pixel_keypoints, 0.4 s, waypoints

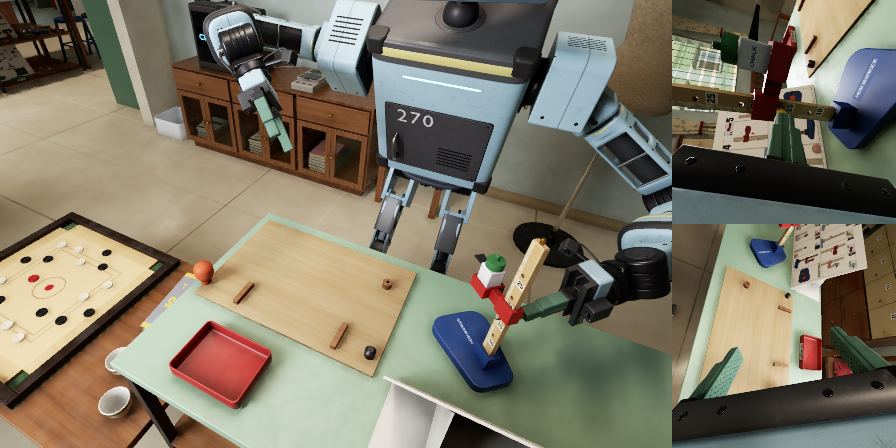R -110 -170 725, 40 92 -5, -8 -2 -100, 110. L 324 148 608, -95 32 -4, 21 72 67, 0. Base. Camera 638, 4 -77 -63

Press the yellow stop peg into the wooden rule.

R421291500451383500436358500 L753597497687636497687626497 B500500500
